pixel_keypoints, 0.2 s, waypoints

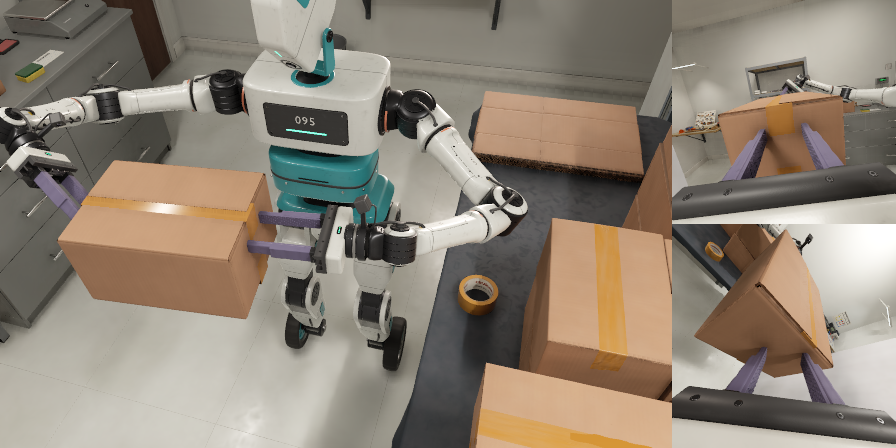R -489 -16 1097, 69 71 -13, -17 -1 -98, 63. L -141 15 1035, -98 -9 17, 18 -71 68, 64. Base. Camera 1248, -6 -70 -71

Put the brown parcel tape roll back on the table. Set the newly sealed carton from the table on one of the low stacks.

R222426497274487500247486494 L480516505424486502412531506 B504500515
